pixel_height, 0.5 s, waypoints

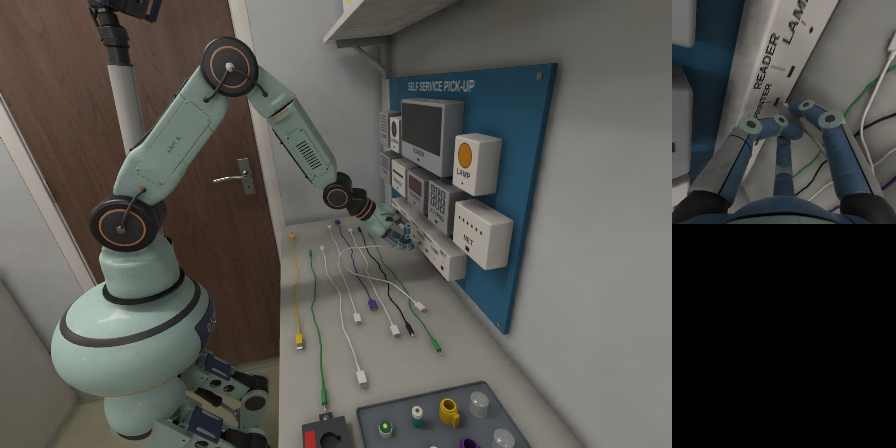R 165 415 756, 73 68 8, -68 73 -2, 14, tips 0 15 126, 13 7 149, -13 7 149. Base. Camera 539, -4 42 91, 100 9 0

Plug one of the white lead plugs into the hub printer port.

R410239123500500500487t500500499i486499494m514498494 B500500500
